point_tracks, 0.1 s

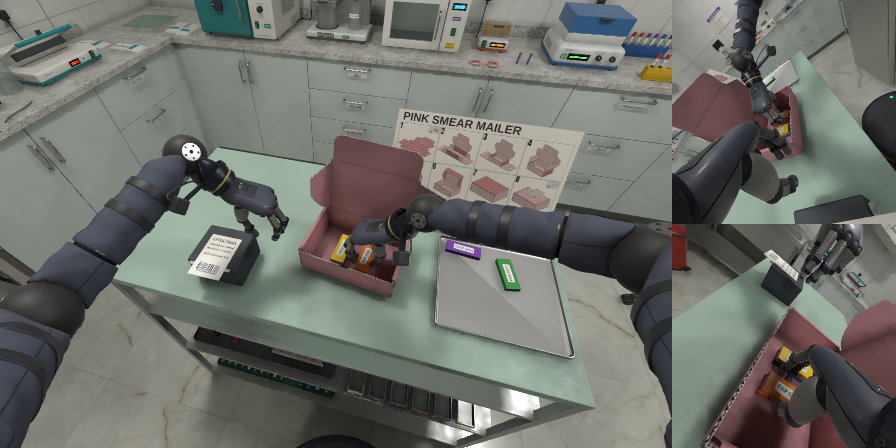R 70 88 737, 0 66 75, -92 -29 26, 28, tips 16 27 124, 23 70 125, 7 70 125, -10 43 56, -22 42 51. L -157 20 668, 5 66 75, -100 -2 9, 30, tips 15 -24 124, 24 -69 125, 6 -69 125, -10 -40 66, -21 -39 59. Base. Head 0 49. Camera 1516, 0 -66 -75
0: (367.3, 227.3, 0.647)
1: (373.0, 262.2, 0.731)
2: (354.2, 255.9, 0.744)
3: (0.016, 0.027, 0.124)
4: (0.023, 0.070, 0.125)
5: (0.007, 0.070, 0.125)
6: (-0.010, 0.043, 0.056)
7: (-0.022, 0.042, 0.051)
10: (250.0, 191.9, 0.578)
11: (253.2, 231.6, 0.670)
12: (275.2, 232.1, 0.666)
13: (0.015, -0.024, 0.124)
14: (0.024, -0.069, 0.125)
15: (0.006, -0.069, 0.125)
16: (-0.010, -0.040, 0.066)
17: (-0.021, -0.039, 0.059)
base: (0.000, 0.000, 0.000)
head: (0.002, 0.854)

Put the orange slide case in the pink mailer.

0: (367.2, 227.8, 0.648)
1: (370.0, 261.7, 0.734)
2: (356.9, 257.2, 0.743)
3: (0.018, 0.047, 0.117)
4: (0.022, 0.060, 0.123)
5: (0.006, 0.060, 0.122)
6: (-0.011, 0.042, 0.057)
7: (-0.021, 0.042, 0.051)
10: (250.3, 192.0, 0.578)
11: (253.3, 231.6, 0.670)
12: (275.5, 232.2, 0.666)
13: (0.015, -0.024, 0.125)
head: (0.003, 0.852)
